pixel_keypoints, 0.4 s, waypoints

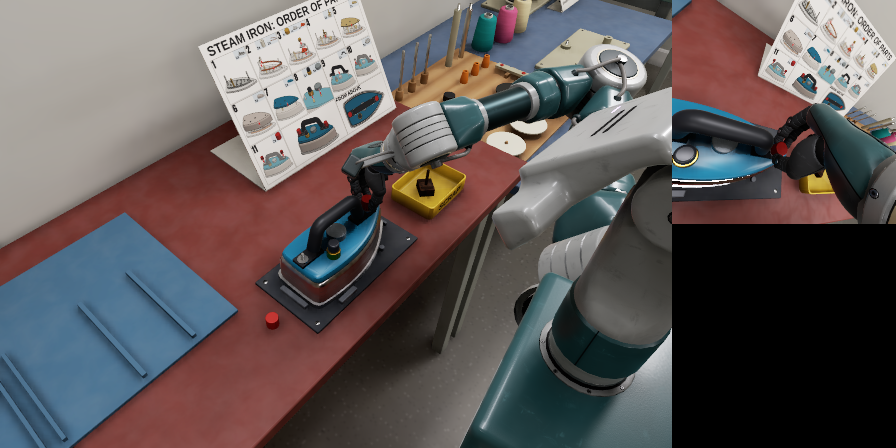R 53 -45 871, 0 69 72, -49 -63 60, 13, tips 14 30 124, 24 57 125, 6 58 125, -10 40 59, -21 39 53. Base. Camera 707, 0 -69 -72

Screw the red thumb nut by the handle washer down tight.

R533376500532466503529454496t502508498i499495498m500496498r500501497l500502498 B500500500
